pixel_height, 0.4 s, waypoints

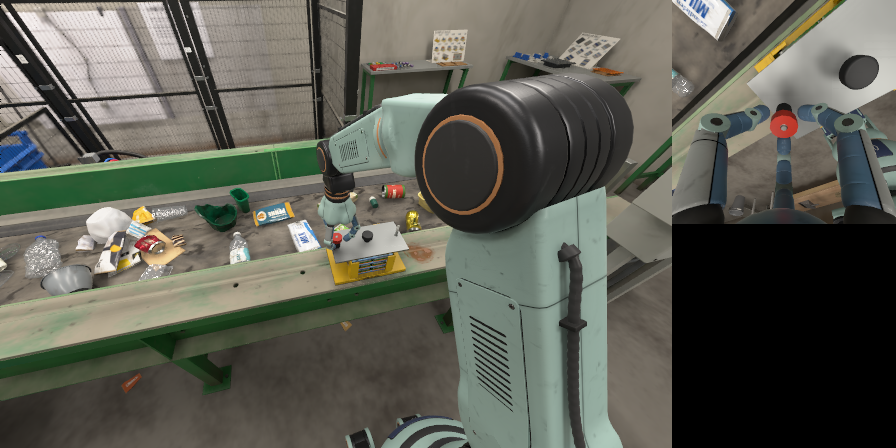R 2 507 447, -1 100 0, 60 0 -80, 38, tips 0 -27 146, 23 13 146, -24 13 147. Base. Camera 639, 0 71 70, 100 0 0

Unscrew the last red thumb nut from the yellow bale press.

R335237133500505499497t500502500i498499500m503498500 B500500500
